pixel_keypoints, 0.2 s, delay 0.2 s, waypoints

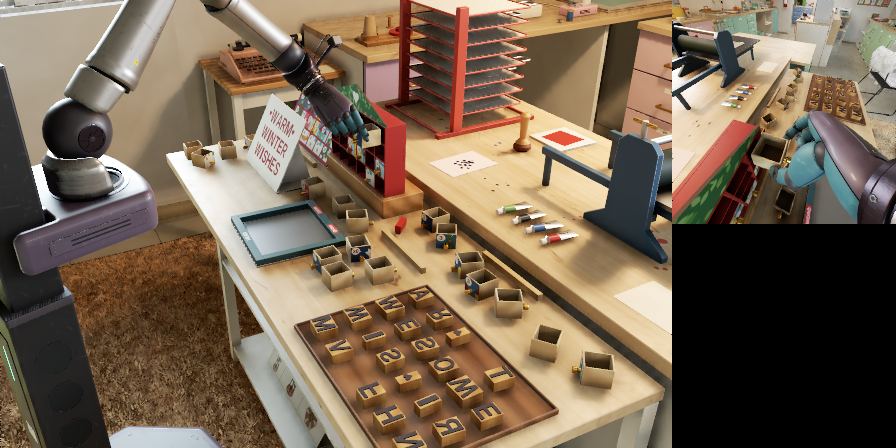R 54 -206 1544, 51 62 60, 41 43 -80, 25, tips 15 19 124, 15 72 125, 7 45 62, -10 42 56, -22 42 51. Base. Camera 788, -3 -87 -49

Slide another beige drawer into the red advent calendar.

R498305500521361497527367504t501511498i502489498m500500500r500500500l501500500 B500500500
